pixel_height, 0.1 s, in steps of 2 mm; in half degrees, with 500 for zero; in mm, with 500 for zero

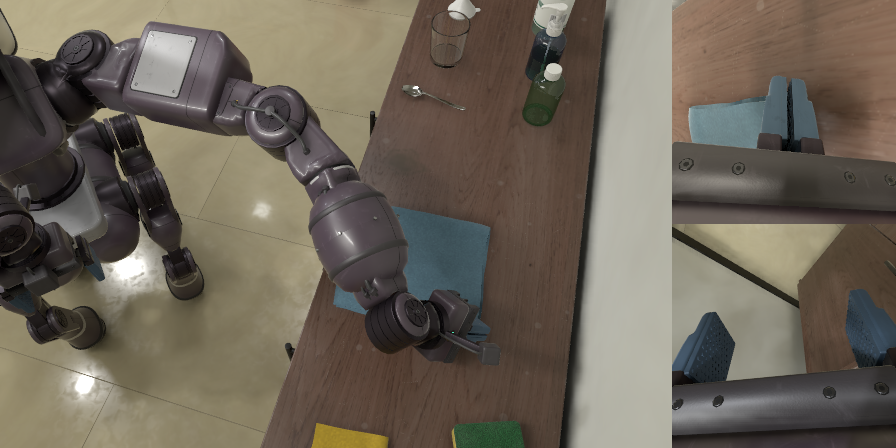R -437 736 358, 0 100 0, 89 0 46, 94. L 175 853 322, 73 65 19, -41 65 -64, 2. Camera 1691, -4 85 52, 100 5 0

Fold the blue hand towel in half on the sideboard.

R060282478 L474327419499502500503
